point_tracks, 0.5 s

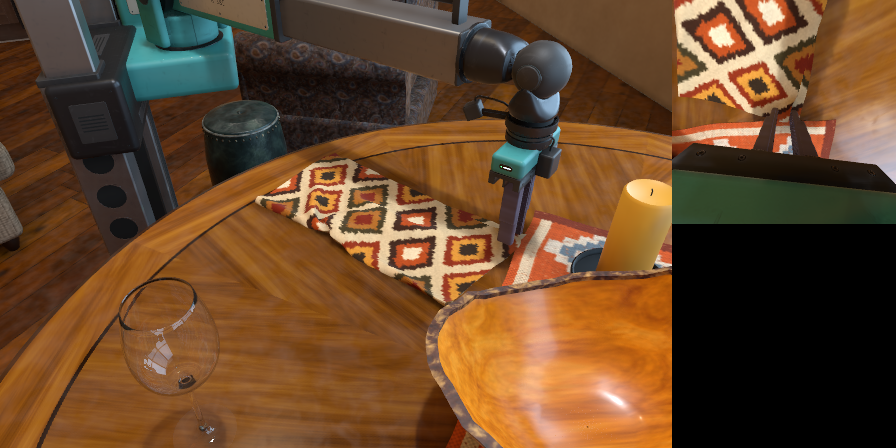R 282 11 860, 5 79 61, 64 -50 59, 23. Camera 580, -5 -79 -62
0: (521.9, 165.9, 0.786)
1: (503.7, 236.4, 0.847)
2: (515.6, 223.0, 0.872)

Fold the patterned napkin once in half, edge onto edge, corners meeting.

0: (519.8, 145.0, 0.768)
1: (501.0, 219.1, 0.828)
2: (514.1, 205.0, 0.855)
